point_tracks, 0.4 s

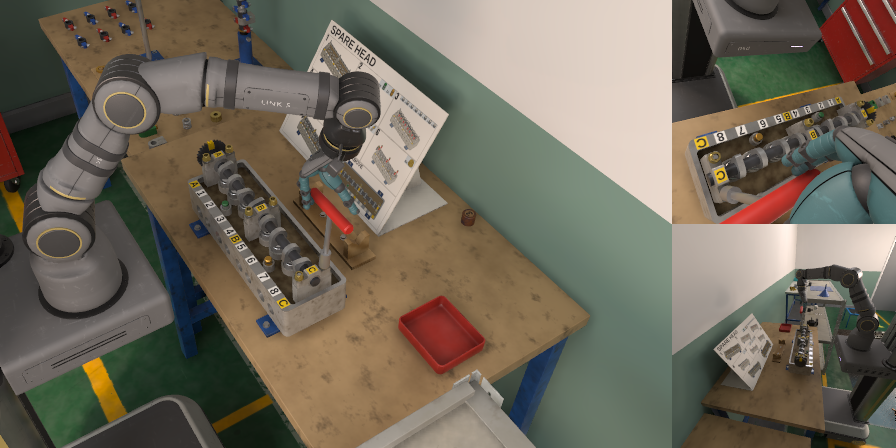R -10 -31 1153, 27 79 54, -80 -13 59, 81, tips 13 -9 104, 18 86 105, 4 87 106. Base. Camera 1101, 2 -70 -72
0: (307.1, 140.9, 1.088)
1: (353.9, 207.9, 1.123)
2: (304.9, 200.6, 1.183)
3: (0.013, -0.009, 0.104)
4: (0.018, 0.086, 0.105)
5: (0.004, 0.087, 0.106)
base: (0.000, 0.000, 0.000)

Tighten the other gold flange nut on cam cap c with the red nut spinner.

0: (319.1, 150.9, 1.091)
1: (354.3, 218.6, 1.146)
2: (303.1, 202.1, 1.192)
4: (0.018, 0.087, 0.105)
5: (0.004, 0.088, 0.105)
